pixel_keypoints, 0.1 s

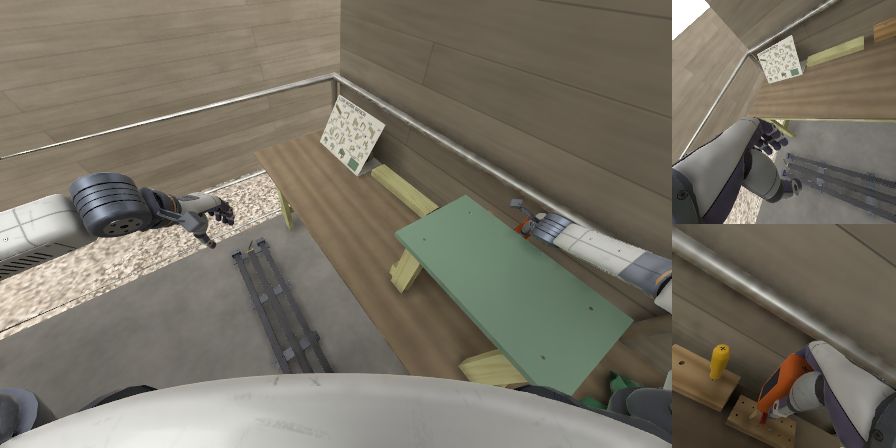R 628 29 763, 5 41 91, 82 -54 20, 37, tips 10 11 127, 20 63 127, -3 64 134, -10 41 57, -22 41 52. L -274 17 532, 0 61 79, -27 76 -59, 54, tips 15 -13 125, 21 -81 126, 4 -82 125, -13 -81 122, -27 -84 109. Base. Head 0 52. Camera 845, 0 -62 -79

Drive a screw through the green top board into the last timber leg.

R711488498679516500687506496t502526499i500484496m504485495r499500500l500500500 L359455499376526504392494496t501500500i501501500r500500500l500500500 B500500500 E499500
